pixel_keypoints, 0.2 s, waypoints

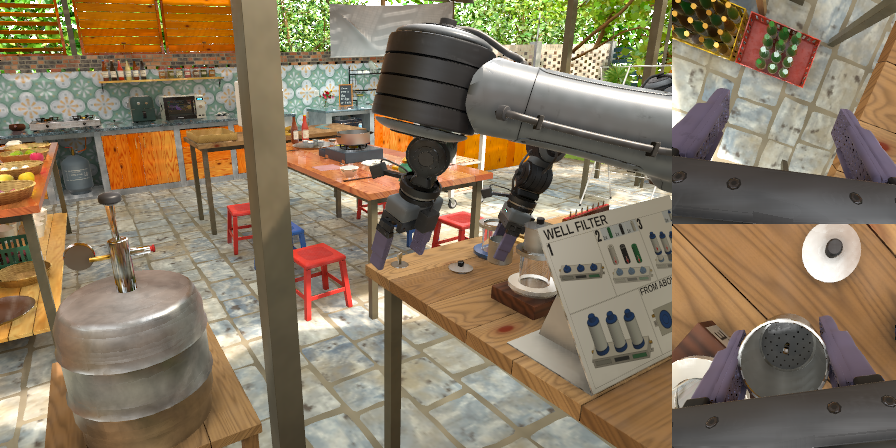R 424 69 1227, -31 89 34, 13 -32 94, 63. L 115 53 861, -18 81 55, 78 -22 58, 94. Base. Camera 1354, -3 -95 -32

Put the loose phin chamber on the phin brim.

R678460514658528525658513514 L579460501 B500500500
